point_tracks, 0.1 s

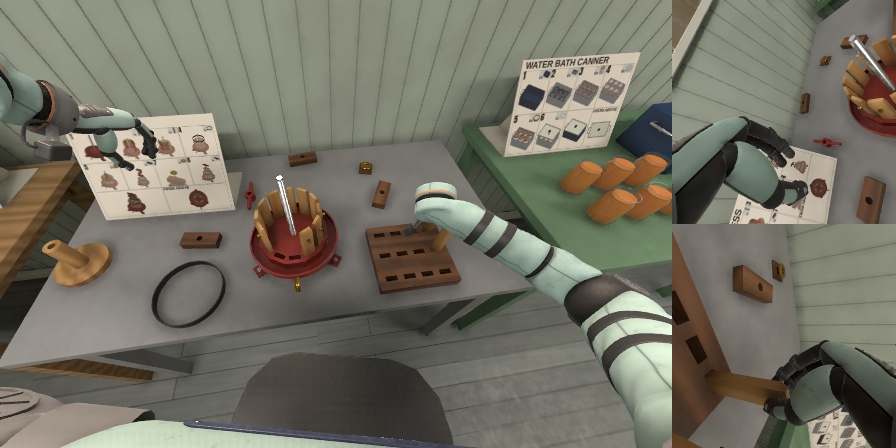R 277 -39 669, 59 41 70, -14 -79 59, 11, tips 13 27 104, 20 51 105, 6 51 105. L -353 -118 434, -18 51 84, -44 72 -53, 27, tips 13 -20 104, 20 -59 105, 5 -59 105. Base. Camera 645, -1 -59 -81
0: (420.6, 186.1, 0.586)
1: (437.6, 213.1, 0.660)
2: (433.2, 204.5, 0.679)
3: (0.013, 0.027, 0.104)
4: (0.020, 0.051, 0.105)
5: (0.006, 0.051, 0.105)
10: (93.3, 92.4, 0.333)
11: (125.6, 164.8, 0.421)
12: (148.4, 149.6, 0.446)
13: (0.013, -0.020, 0.104)
14: (0.020, -0.059, 0.105)
15: (0.005, -0.059, 0.105)
base: (0.000, 0.000, 0.000)

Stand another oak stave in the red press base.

0: (420.6, 186.1, 0.586)
1: (436.8, 211.5, 0.664)
2: (434.0, 206.0, 0.675)
3: (0.013, 0.029, 0.104)
4: (0.020, 0.046, 0.105)
5: (0.006, 0.046, 0.105)
10: (93.2, 92.5, 0.332)
11: (125.6, 164.8, 0.421)
12: (148.2, 149.7, 0.446)
